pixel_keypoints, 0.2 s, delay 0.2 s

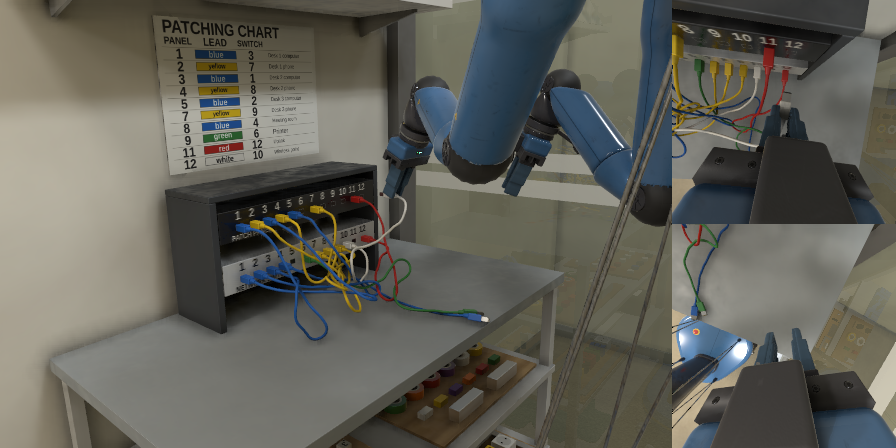R 380 -81 1178, -30 85 43, 13 -41 90, 24. L 126 -74 1186, -27 80 53, 73 -19 66, 14. Base. Camera 437, -4 -97 -24

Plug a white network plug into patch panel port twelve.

R698368500 L558383535542451528537454535 B500500500
